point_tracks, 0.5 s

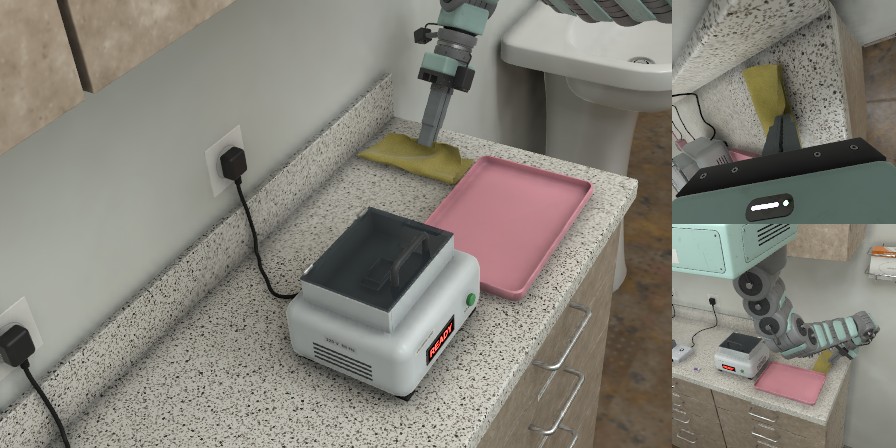R 160 -148 1632, -27 95 16, 54 1 84, 2. Base. Camera 928, -9 -78 -62
0: (446.0, 71.5, 1.612)
1: (423.6, 137.8, 1.623)
2: (429.4, 138.9, 1.641)
base: (0.000, 0.000, 0.000)

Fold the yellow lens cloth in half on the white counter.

0: (446.9, 70.1, 1.614)
1: (421.5, 135.9, 1.614)
2: (433.2, 138.0, 1.652)
